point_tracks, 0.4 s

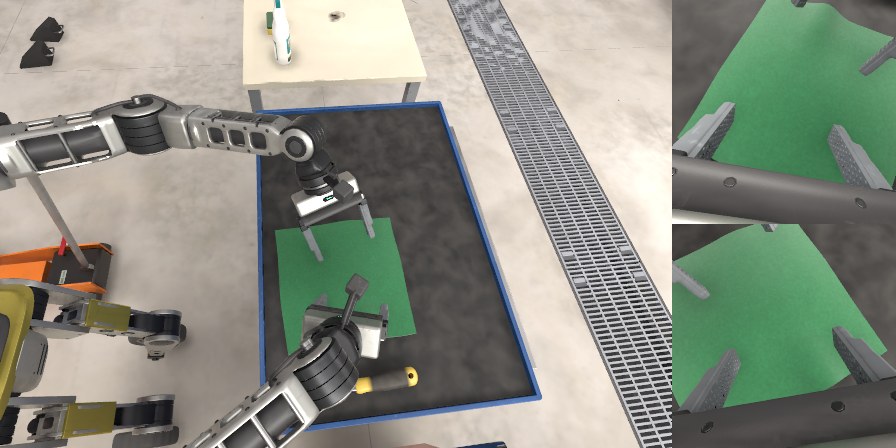R 29 142 613, 20 -14 97, 98 11 -18, 95. L 15 34 670, 32 82 48, -91 41 -9, 96. Camera 648, 4 -46 -89
0: (338.5, 336.5, 0.497)
1: (319.3, 300.2, 0.624)
2: (385.1, 310.6, 0.603)
10: (321.3, 185.8, 0.612)
11: (314.9, 254.0, 0.665)
12: (370.8, 228.6, 0.675)

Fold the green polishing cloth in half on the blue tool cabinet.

0: (312.1, 332.6, 0.463)
1: (287.8, 312.5, 0.584)
2: (350.6, 312.3, 0.581)
10: (299.3, 176.8, 0.574)
11: (284.4, 238.2, 0.647)
12: (339.0, 225.5, 0.655)
